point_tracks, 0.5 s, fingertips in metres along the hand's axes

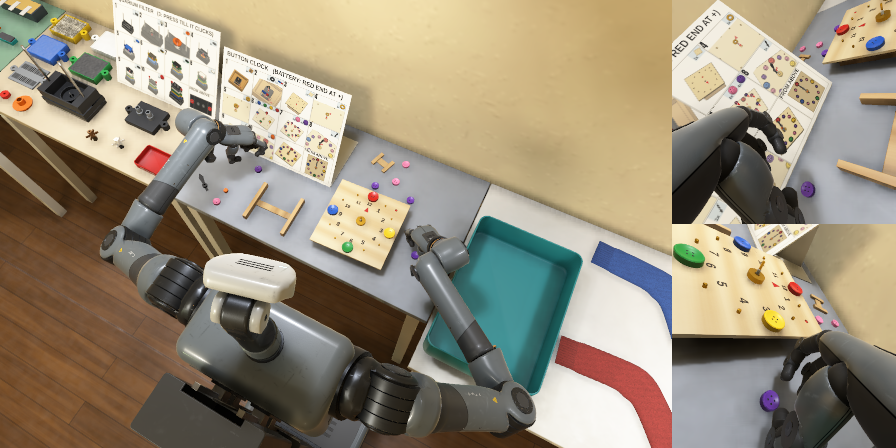R 231 78 1358, 4 45 89, -31 -84 44, 18, tips 17 23 107, 26 70 109, 6 44 75, -13 40 67. L -259 -198 1422, 4 45 89, -90 41 -16, 23, tips 18 -19 108, 26 -74 109, 6 -44 75, -13 -40 66. Base. Camera 1283, -4 -45 -89
0: (422.2, 232.2, 1.251)
1: (419.5, 256.6, 1.350)
2: (414.3, 245.0, 1.367)
3 thumb: (0.017, 0.023, 0.107)
4 index: (0.026, 0.070, 0.109)
5 middle: (0.006, 0.044, 0.075)
6 ring: (-0.013, 0.040, 0.067)
10: (238.5, 130.7, 1.315)
11: (240.5, 158.6, 1.418)
12: (254.1, 153.0, 1.425)
13 thumb: (0.018, -0.019, 0.108)
14 index: (0.026, -0.074, 0.109)
15 middle: (0.006, -0.044, 0.075)
16 ring: (-0.013, -0.040, 0.066)
base: (0.000, 0.000, 0.000)

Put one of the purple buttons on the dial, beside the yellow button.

0: (420.0, 236.3, 1.278)
1: (417.5, 260.1, 1.377)
2: (412.4, 248.6, 1.394)
10: (238.4, 130.7, 1.315)
11: (240.5, 158.6, 1.419)
12: (254.1, 153.0, 1.426)
